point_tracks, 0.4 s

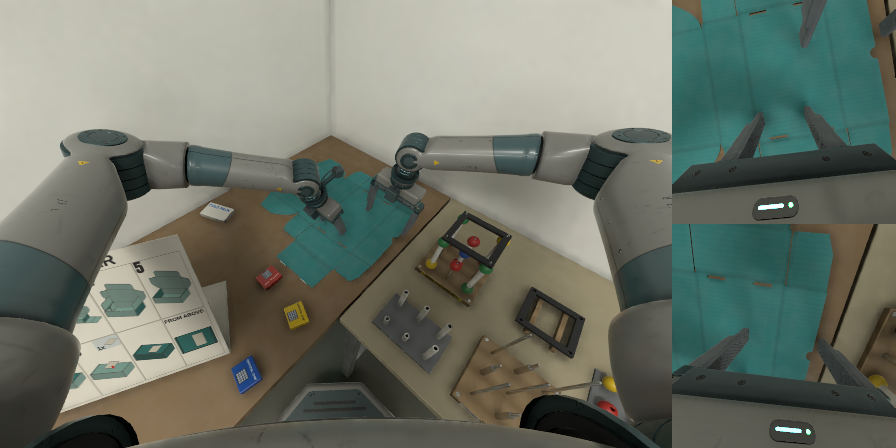R 162 -16 777, -7 58 81, 74 58 -35, 128. L -10 -1 785, 24 40 88, 72 53 -44, 74. Base. Head -2 50. Camera 620, 0 -64 -77
0: (396.1, 192.1, 0.680)
1: (367.5, 205.2, 0.803)
2: (405.1, 231.6, 0.751)
10: (320.9, 205.4, 0.679)
11: (342.6, 230.7, 0.764)
12: (321.6, 215.2, 0.806)
base: (0.000, 0.000, 0.000)
head: (-0.035, 0.872)

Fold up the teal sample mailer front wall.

0: (397.6, 196.9, 0.688)
1: (368.0, 207.8, 0.809)
2: (404.7, 235.1, 0.763)
10: (321.4, 208.3, 0.686)
11: (342.7, 233.6, 0.770)
12: (322.0, 217.8, 0.813)
